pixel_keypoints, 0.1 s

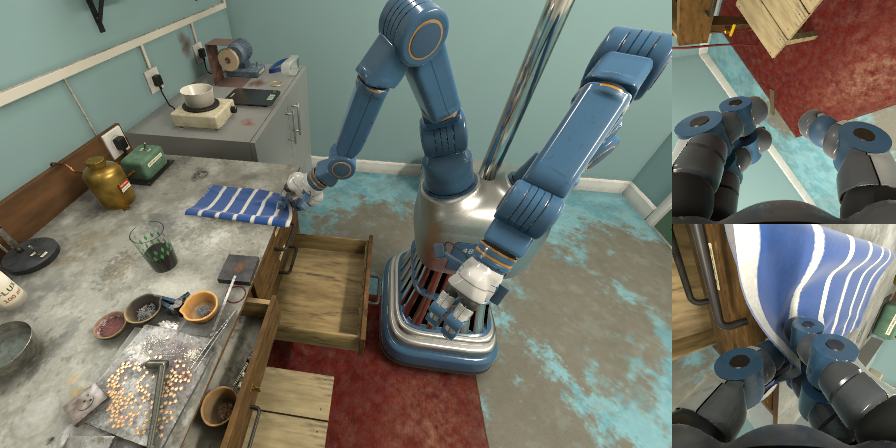R -137 -61 881, -70 44 56, -70 -59 -41, 0, tips 0 -6 116, 17 9 120, -17 9 120. L 194 163 527, -44 85 28, 61 5 79, 22, tips 0 23 115, 15 -21 117, -15 -22 117. Camera 1342, 1 -73 -69

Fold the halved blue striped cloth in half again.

R480426485457465490451459490t500508495i499494497m501493497 L652555500615636504606644496t500500500i500499501m500500500
